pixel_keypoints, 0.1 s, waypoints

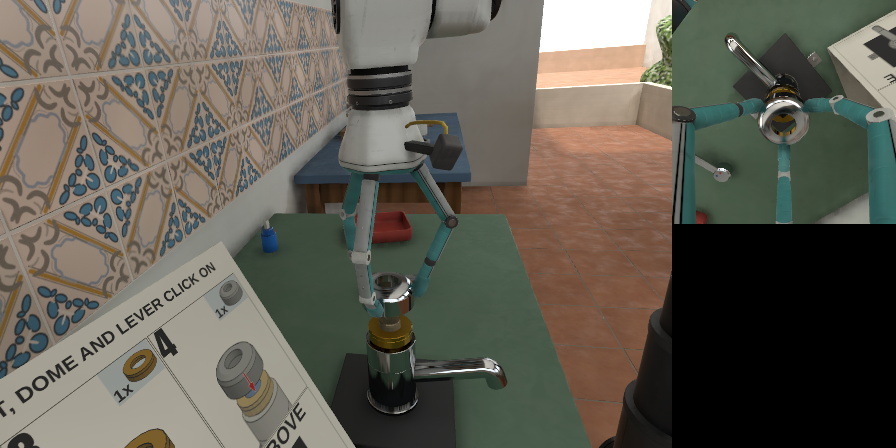R 57 75 477, 8 92 38, -99 11 -5, 53, tips 0 -33 199, 28 17 199, -28 16 199. Base. Camera 426, -8 -92 -39

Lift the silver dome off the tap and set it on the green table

R543431507572578506522587507t500520496i477486492m524485493 B500500500
